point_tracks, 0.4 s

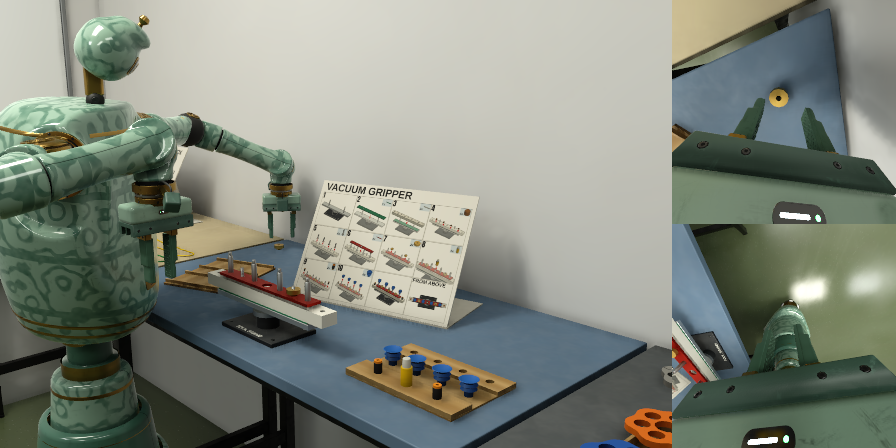R -290 80 1225, 1 97 23, -71 17 -68, 28. L -163 28 2232, 0 97 23, 99 -3 15, 52. Base. Camera 586, -1 -97 -23
0: (154.3, 200.4, 1.198)
1: (171.7, 268.7, 1.241)
2: (146.3, 274.8, 1.208)
10: (280.3, 193.3, 2.204)
11: (292.9, 232.0, 2.238)
12: (268.9, 232.9, 2.227)
base: (0.000, 0.000, 0.000)

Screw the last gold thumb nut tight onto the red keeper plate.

0: (154.2, 200.4, 1.197)
1: (171.6, 268.7, 1.241)
2: (146.3, 274.8, 1.208)
10: (280.8, 194.1, 2.205)
11: (293.4, 232.7, 2.238)
12: (269.4, 233.6, 2.228)
